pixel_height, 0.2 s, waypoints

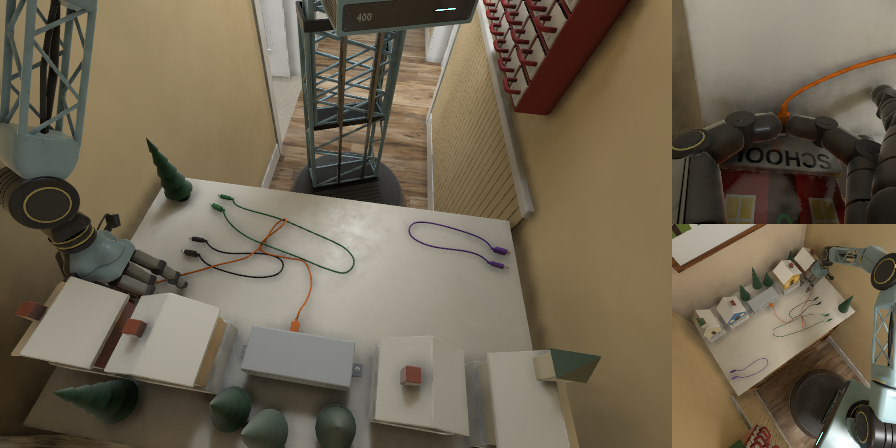R -418 648 232, 7 98 -20, 100 -6 4, 3, tips 0 -15 158, 30 94 176, 0 12 161, -30 94 176. Base. Camera 676, 2 84 54, 100 -2 0

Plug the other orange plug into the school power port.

R129296028500500500497t500506497i500500500m500490495r500501500 B500500500
